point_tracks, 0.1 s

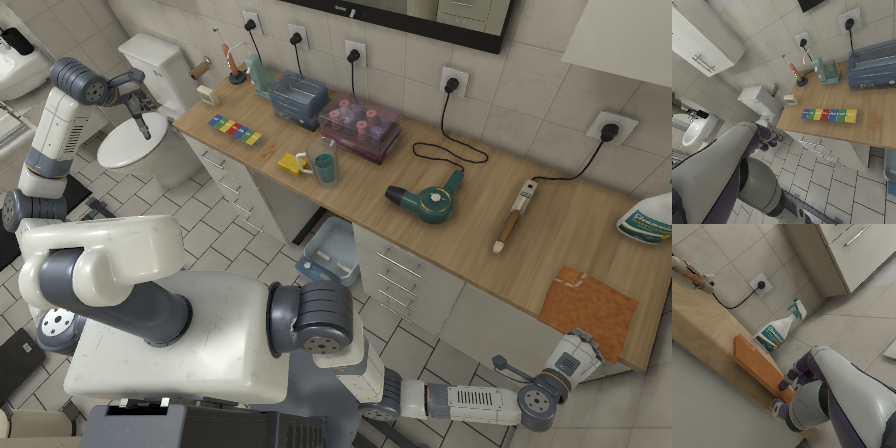R 572 277 815, 70 -3 72, 33 -87 -36, 4, tips 15 33 124, 16 61 125, 6 43 73, -10 40 66, -21 39 59. L -499 -277 909, 13 51 85, 21 82 -53, 96, tips 15 12 123, 21 -106 124, 4 -106 125, -13 -107 122, -28 -104 102. Base. Camera 1756, -13 -51 -85
0: (563.6, 354.2, 0.729)
1: (571.6, 342.7, 0.819)
2: (577.5, 335.1, 0.811)
3: (0.015, 0.033, 0.124)
4: (0.016, 0.061, 0.125)
5: (0.006, 0.043, 0.073)
6: (-0.010, 0.040, 0.066)
7: (-0.021, 0.039, 0.059)
10: (117.4, 79.8, 0.807)
11: (145.9, 133.8, 0.878)
12: (149.4, 104.9, 0.939)
13: (0.015, 0.012, 0.123)
14: (0.021, -0.106, 0.124)
15: (0.004, -0.106, 0.125)
16: (-0.013, -0.107, 0.122)
17: (-0.028, -0.104, 0.102)
base: (0.000, 0.000, 0.000)

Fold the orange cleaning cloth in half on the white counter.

0: (564.7, 352.7, 0.727)
1: (572.8, 341.3, 0.817)
2: (578.5, 333.9, 0.809)
3: (0.015, 0.034, 0.124)
4: (0.016, 0.060, 0.125)
5: (0.006, 0.043, 0.074)
7: (-0.021, 0.039, 0.060)
